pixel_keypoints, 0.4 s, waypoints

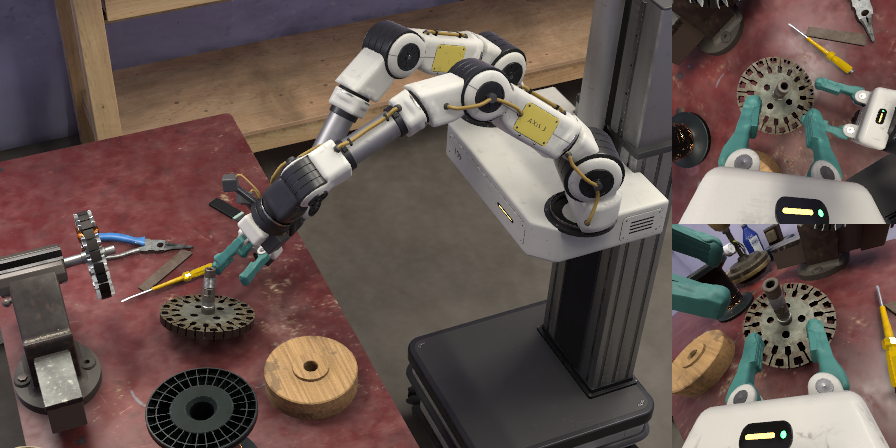R -176 81 1910, -57 66 -49, -78 -27 56, 48. L -168 48 1829, -63 59 51, 46 -24 85, 48. Camera 1347, -1 -77 -63

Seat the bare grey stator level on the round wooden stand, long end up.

R423528488393605489369591486 L423505511391561509371575515
